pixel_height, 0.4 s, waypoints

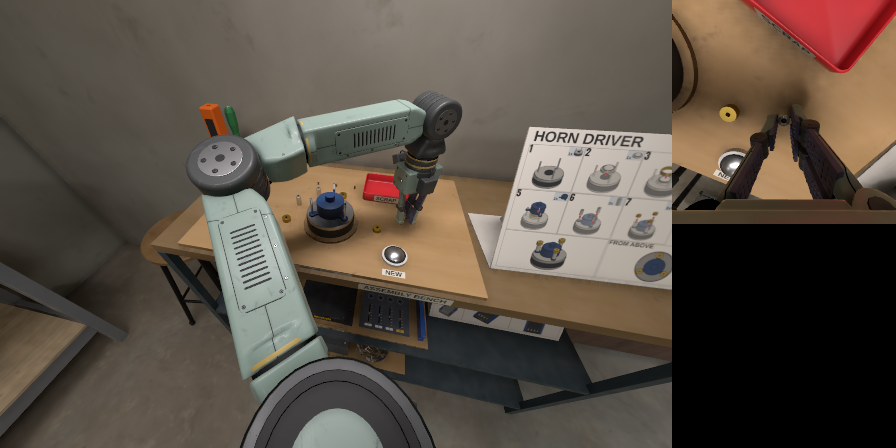R 178 392 425, 0 100 0, 93 0 36, 16. Base. Camera 437, 0 70 71, 100 0 0

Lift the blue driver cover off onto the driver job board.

R404213051500500500507 B500500500
